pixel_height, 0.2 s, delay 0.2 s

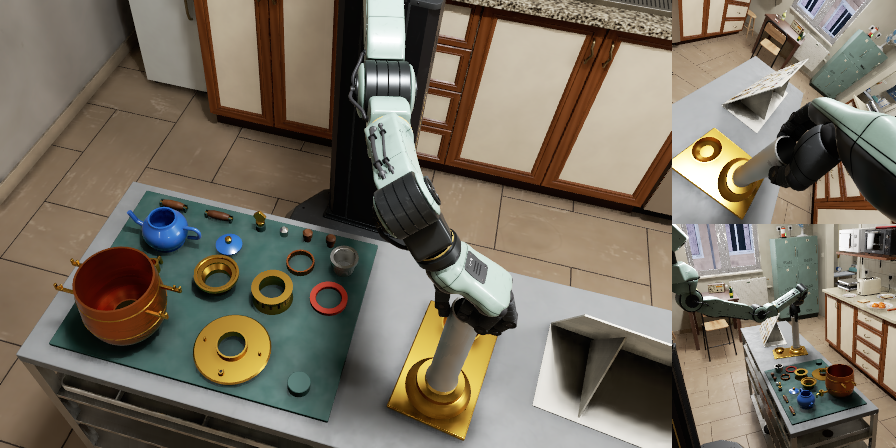R 237 817 499, 0 100 0, 95 0 -31, 44, tips 19 23 149, 31 87 150, 8 86 150, -13 50 69. Base. Camera 1093, 3 77 64, 100 -4 0

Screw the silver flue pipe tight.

R466313276500533500486t502513498i499492499m500494498r500502499 B500500500
